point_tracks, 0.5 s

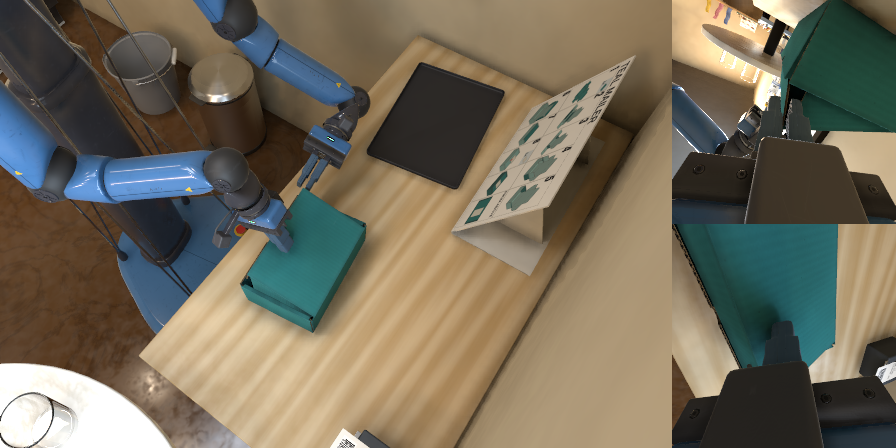R -101 38 1084, 37 58 73, 81 18 -56, 0. L -66 -89 1190, -48 84 -26, 87 49 -1, 10. Base. Camera 1912, -4 -47 -88
0: (254.9, 205.8, 0.996)
1: (280.2, 241.2, 1.089)
2: (287.9, 243.2, 1.078)
10: (331.1, 137.9, 1.222)
11: (310.5, 185.3, 1.190)
12: (298.7, 178.6, 1.190)
base: (0.000, 0.000, 0.000)

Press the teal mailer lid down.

0: (255.3, 206.1, 0.998)
1: (280.4, 241.5, 1.090)
2: (288.1, 243.6, 1.079)
10: (335.3, 128.8, 1.219)
11: (314.7, 176.0, 1.187)
12: (302.7, 169.2, 1.187)
